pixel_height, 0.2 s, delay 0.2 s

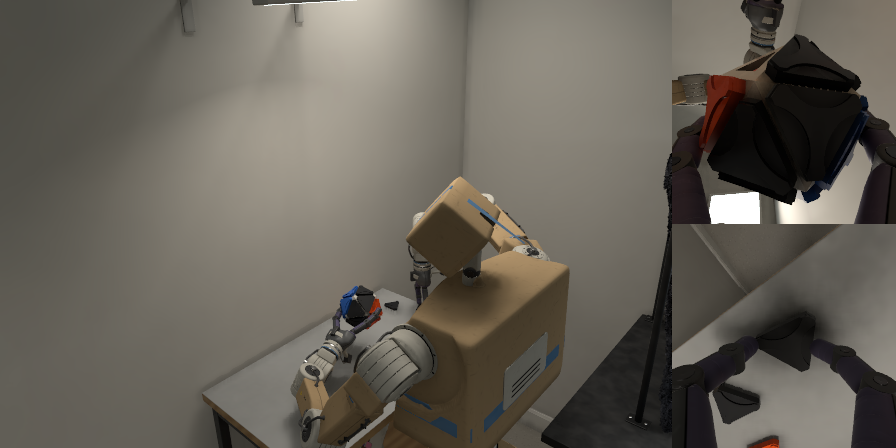R 244 989 1643, 0 100 2, 14 2 -99, 43, tips 0 -30 146, 0 30 146. L 23 857 1411, 52 -28 81, -78 23 58, 115, tips 0 65 148, 0 -66 148. Base. Camera 1020, -2 38 93, 100 5 0

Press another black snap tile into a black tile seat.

R415291096488481511485t500509498i500487497 L358310162486508478485t500470503i500548503 B500500500
